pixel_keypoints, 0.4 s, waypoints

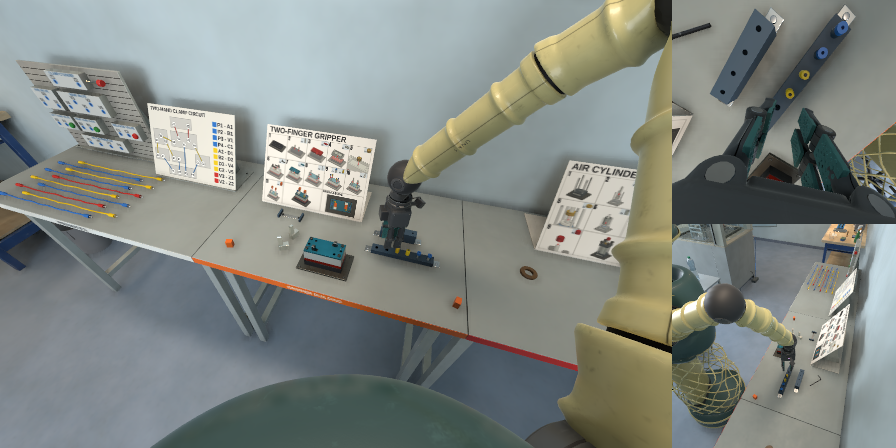R 173 45 824, 0 70 71, 6 71 -70, 33. Base. Head -6 45. Camera 705, 0 -70 -71

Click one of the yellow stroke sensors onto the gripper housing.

R561480506553514501556529510 B500500500
